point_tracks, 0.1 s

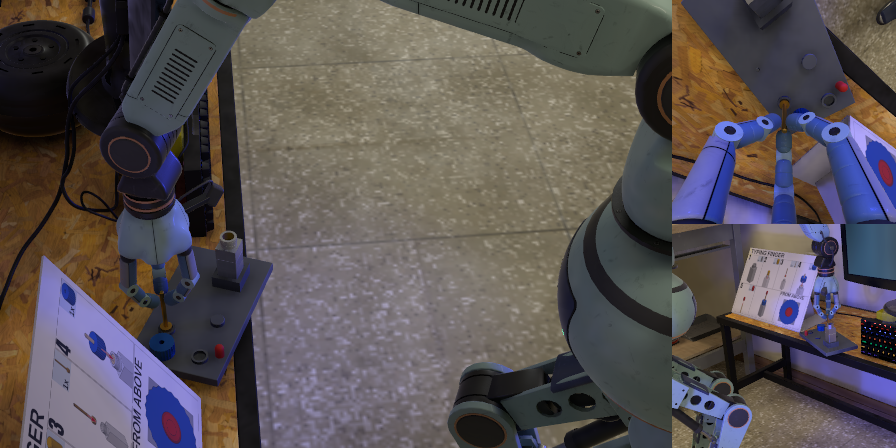R -220 87 1410, -2 74 67, 20 66 -72, 8, tips 0 -12 147, 10 6 147, -11 6 147. Camera 1102, 2 -74 -67
0: (151.5, 221.3, 1.329)
1: (159.5, 284.0, 1.420)
2: (161.4, 299.7, 1.399)
3: (0.000, -0.012, 0.147)
4: (0.010, 0.006, 0.147)
5: (-0.011, 0.006, 0.147)

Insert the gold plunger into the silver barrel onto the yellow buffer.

0: (151.5, 221.3, 1.329)
1: (159.8, 286.2, 1.417)
2: (161.1, 297.5, 1.402)
3: (0.000, -0.007, 0.147)
4: (0.005, 0.003, 0.147)
5: (-0.006, 0.003, 0.147)
